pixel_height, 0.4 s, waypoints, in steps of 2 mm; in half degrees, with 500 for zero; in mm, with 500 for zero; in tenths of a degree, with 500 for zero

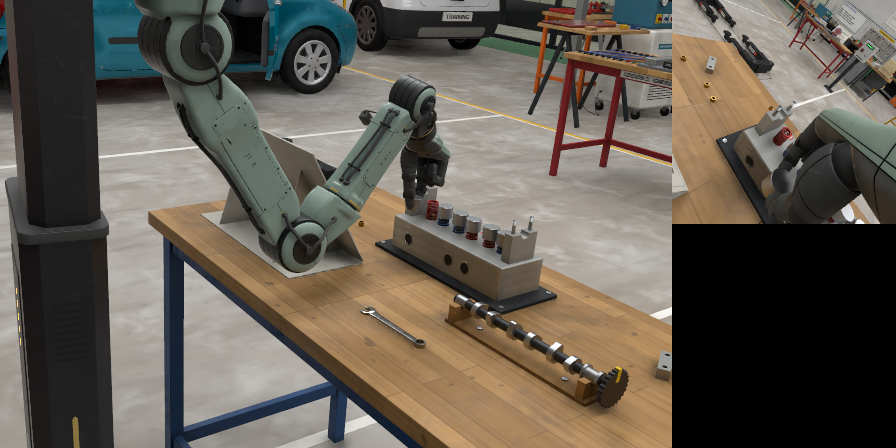R 201 519 1579, -1 100 0, 49 1 87, 14, tips 20 33 148, 21 79 150, 8 54 76, -13 52 68. Base. Camera 1549, 2 35 94, 100 -7 0

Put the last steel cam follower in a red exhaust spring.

R433180523500521498486t502519495i502482495m500499501r500500500 B500500500
